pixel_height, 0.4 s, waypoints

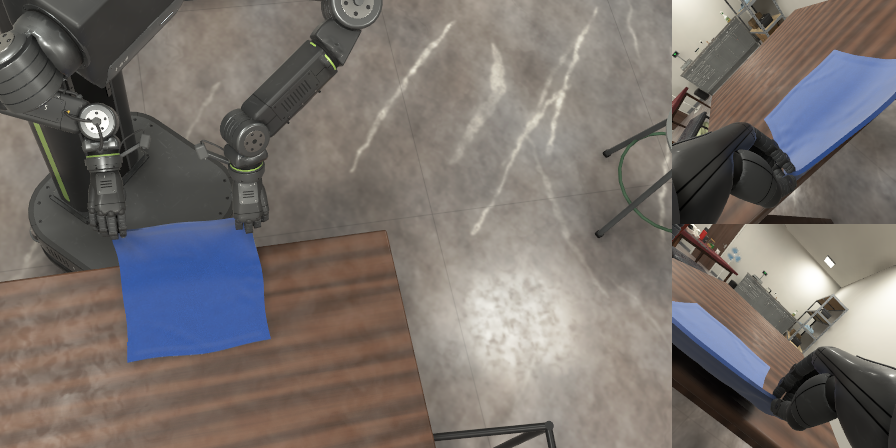R -219 1515 600, 7 90 -42, 15 -43 -89, 0, tips 13 36 103, 17 49 105, 3 48 105, -10 44 103, -24 45 92. L 2 1514 634, -1 100 8, -16 -8 98, 0, tips 13 -36 102, 18 -49 105, 3 -47 104, -10 -44 102, -23 -46 92. Camera 1597, 11 92 38, 99 -12 0

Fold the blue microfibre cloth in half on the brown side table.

R118225082499500500500t501509497i500492497m501496499r500499500l501499500 L239212084502499501500t501493497i500506498m500503499r500500500l500501500
